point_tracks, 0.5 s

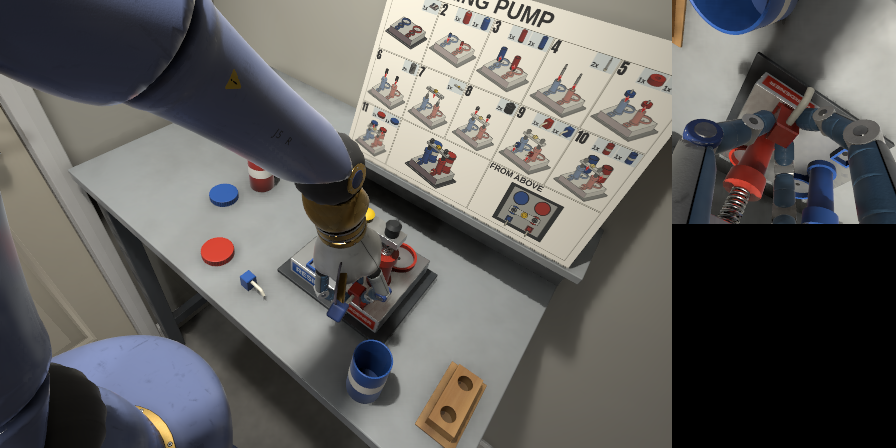R 31 99 583, 15 62 77, -79 -40 47, 19, tips 0 -17 146, 17 10 147, -14 8 146. Base. Camera 589, 8 -68 -73
0: (344.8, 242.7, 0.490)
1: (366.3, 295.3, 0.573)
2: (344.9, 282.7, 0.592)
3: (0.000, -0.017, 0.146)
4: (0.017, 0.010, 0.147)
5: (-0.014, 0.008, 0.146)
base: (0.000, 0.000, 0.000)

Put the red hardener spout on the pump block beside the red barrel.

0: (349.4, 243.1, 0.514)
1: (365.5, 291.2, 0.601)
2: (352.5, 283.6, 0.612)
3: (0.000, -0.010, 0.142)
4: (0.002, 0.005, 0.140)
5: (-0.001, 0.003, 0.140)
